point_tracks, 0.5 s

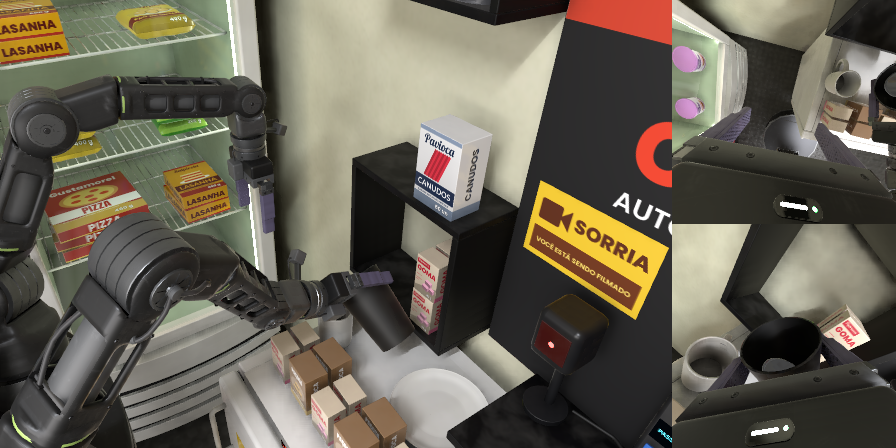R 65 134 1070, 70 -1 72, 62 -50 -61, 100. L -173 -24 1130, 0 82 57, 54 49 -69, 110. Camera 913, 0 -82 -57
0: (325.0, 294.9, 0.984)
1: (348.2, 300.6, 1.107)
2: (386.6, 275.7, 1.034)
10: (250.1, 162.9, 1.061)
11: (268.7, 226.8, 1.085)
12: (242.5, 198.4, 1.174)

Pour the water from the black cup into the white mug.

0: (323.6, 296.3, 0.988)
1: (349.6, 302.1, 1.107)
2: (384.5, 277.0, 1.036)
10: (250.0, 163.0, 1.060)
11: (268.6, 226.8, 1.085)
12: (242.5, 198.4, 1.174)
